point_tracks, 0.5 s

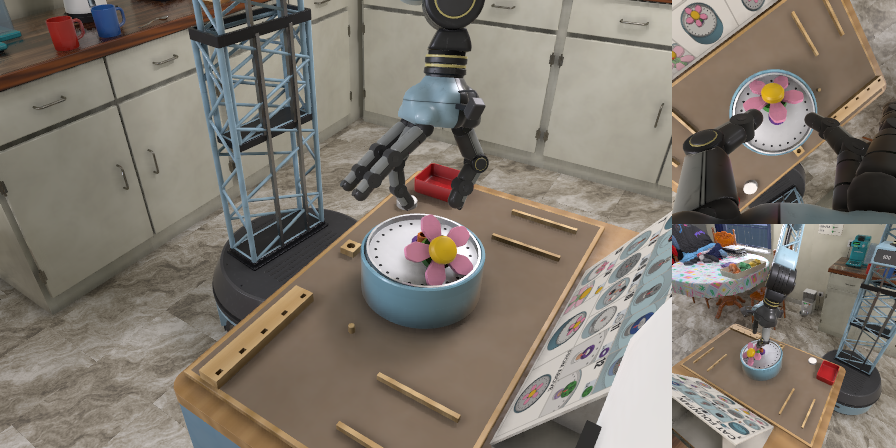R 146 -44 842, -5 96 27, -96 2 -26, 57, tips 0 -41 176, 30 124 157, 0 39 178, -30 124 157. Camera 666, -4 -82 -58
0: (439.4, 114.3, 0.810)
1: (454.1, 194.0, 0.852)
2: (407.7, 194.3, 0.832)
3: (0.000, -0.041, 0.176)
4: (0.030, 0.124, 0.157)
5: (0.000, 0.039, 0.178)
6: (-0.030, 0.124, 0.157)

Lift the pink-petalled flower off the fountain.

0: (461.3, 126.9, 0.777)
1: (467.0, 205.2, 0.838)
2: (418.8, 204.1, 0.817)
3: (0.000, -0.042, 0.176)
5: (0.000, 0.040, 0.178)
6: (-0.030, 0.125, 0.157)
